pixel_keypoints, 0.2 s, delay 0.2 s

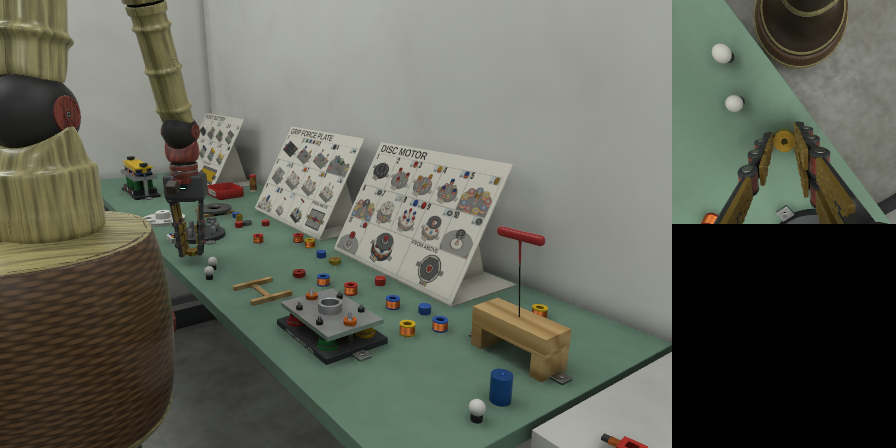R -350 55 1300, 2 96 28, -100 1 4, 27. Base. Camera 449, -1 -96 -28

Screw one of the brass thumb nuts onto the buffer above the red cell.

R367443443376519447367520443 B500500500
